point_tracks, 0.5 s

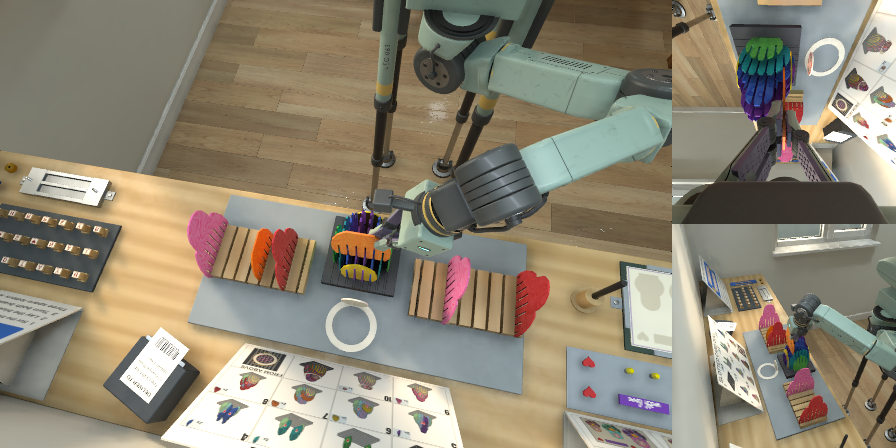R 78 26 632, -37 27 89, -20 91 -36, 3. Camera 1650, -6 -38 -92
0: (426.6, 218.3, 0.525)
1: (384.4, 232.7, 0.636)
2: (382.3, 245.7, 0.628)

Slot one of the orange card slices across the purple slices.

0: (424.7, 221.5, 0.537)
1: (383.4, 235.8, 0.648)
2: (381.5, 247.2, 0.640)
